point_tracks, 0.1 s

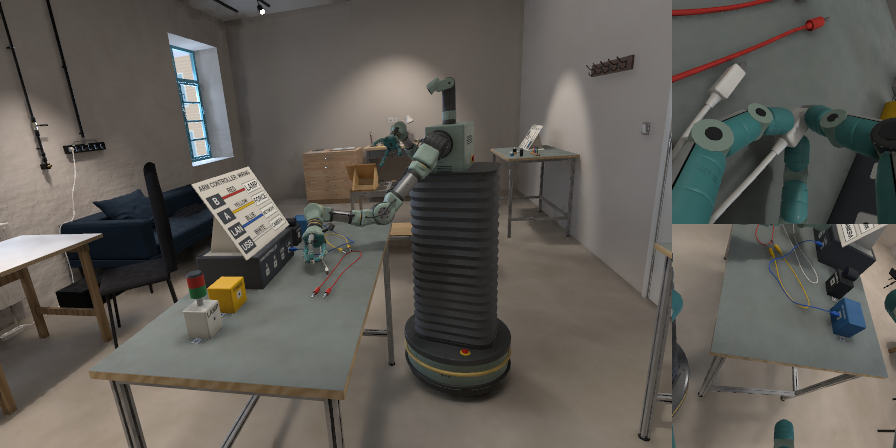R 267 -377 2043, -39 71 -59, -87 -7 49, 142, tips 0 -82 147, 71 41 147, -71 41 147. L -84 137 1414, 0 76 -65, -19 -63 -75, 17, tips 0 25 146, 11 5 143, -11 5 143. Base. Camera 546, -9 -96 -27
0: (391.3, 140.1, 2.113)
1: (398.9, 152.7, 2.003)
2: (370.9, 153.4, 2.083)
3: (0.000, -0.082, 0.147)
4: (0.071, 0.041, 0.147)
5: (-0.071, 0.041, 0.147)
10: (313.5, 234.5, 1.491)
11: (311.3, 256.9, 1.400)
12: (313.6, 262.4, 1.427)
13: (0.000, 0.025, 0.146)
14: (0.011, 0.005, 0.143)
15: (-0.011, 0.005, 0.143)
base: (0.000, 0.000, 0.000)

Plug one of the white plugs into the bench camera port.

0: (391.3, 140.1, 2.114)
1: (398.8, 152.7, 2.003)
2: (370.8, 153.4, 2.083)
10: (315.6, 230.4, 1.532)
11: (309.8, 250.1, 1.435)
12: (315.2, 257.3, 1.466)
13: (0.000, 0.024, 0.146)
14: (-0.018, 0.008, 0.124)
15: (0.017, 0.008, 0.124)
